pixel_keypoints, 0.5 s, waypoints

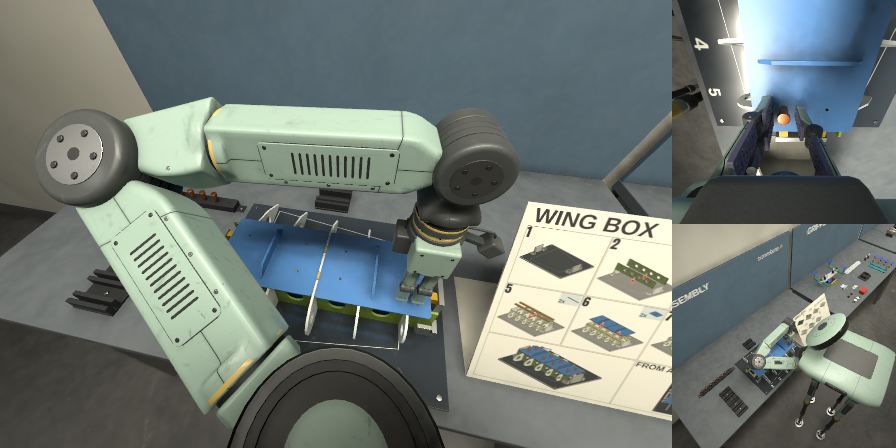R 125 100 425, 0 66 75, 19 -74 65, 28. Base. Head 0 49. Camera 482, 0 -66 -75

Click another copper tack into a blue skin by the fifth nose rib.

R580485459 B500500500
